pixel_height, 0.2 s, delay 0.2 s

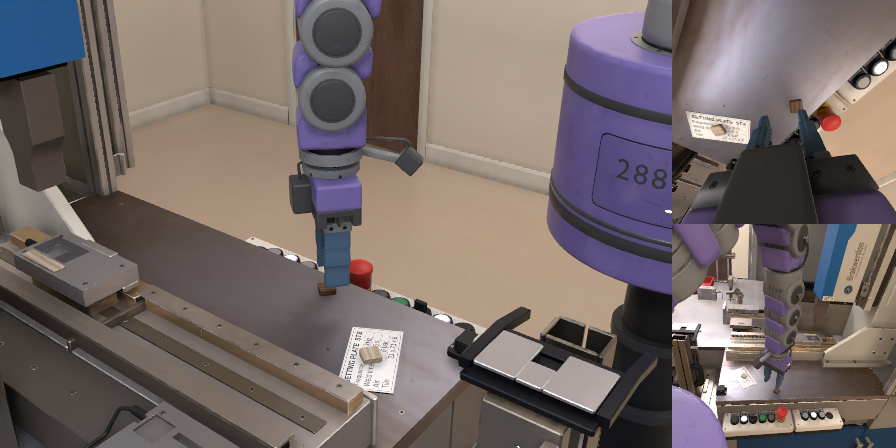R -6 450 776, 1 100 -1, -19 1 98, 40. Camera 497, 0 45 89, 100 1 0

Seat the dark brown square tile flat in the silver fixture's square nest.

R328261042501501499502
